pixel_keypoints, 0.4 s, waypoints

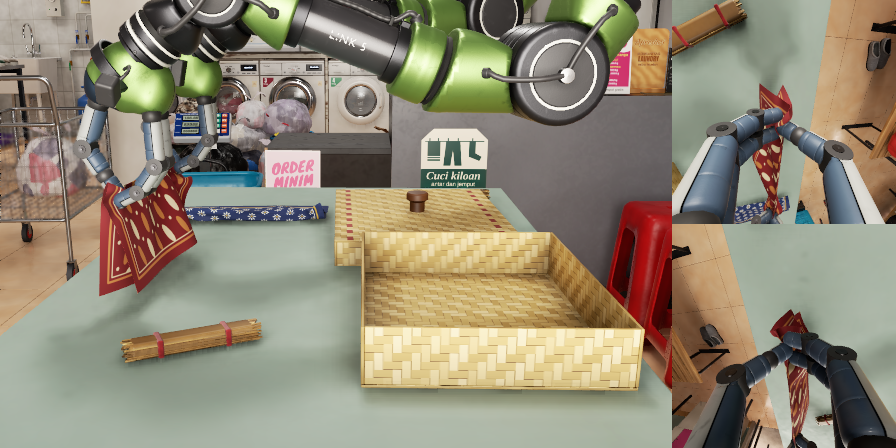R -211 -83 953, -20 94 27, 98 22 -4, 0, tips 0 0 141, 12 8 146, -12 12 143. L -229 -35 765, -20 94 27, -97 -22 5, 0, tips 0 0 141, 12 -10 145, -12 -11 145. Base. Camera 1088, -1 -97 -25

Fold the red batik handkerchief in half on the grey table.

R336264501304391501318399502t500511494i500486494m500495498 L276274502238433502256442503t500491495i500510496m500510496 B500500500
